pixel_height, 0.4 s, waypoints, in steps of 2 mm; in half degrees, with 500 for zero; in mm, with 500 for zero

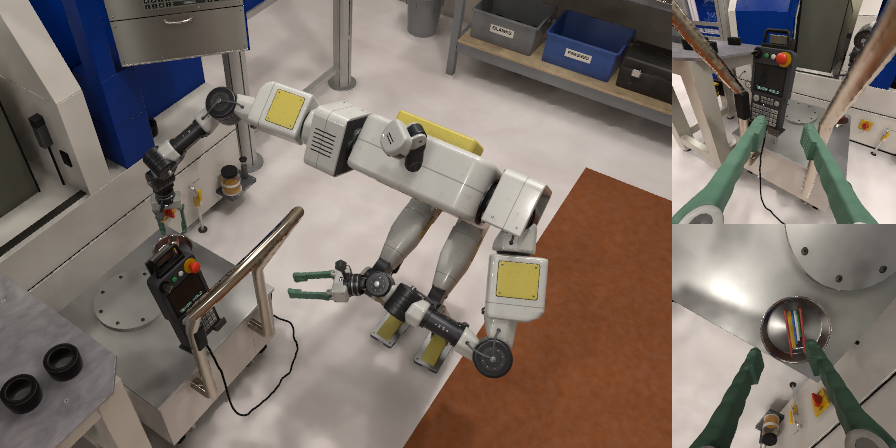R -579 1722 1611, 0 100 0, -99 0 -14, 58. L -114 1508 1186, -96 22 16, 19 10 98, 48. Camera 2269, 0 73 69, 100 0 0

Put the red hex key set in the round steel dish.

done
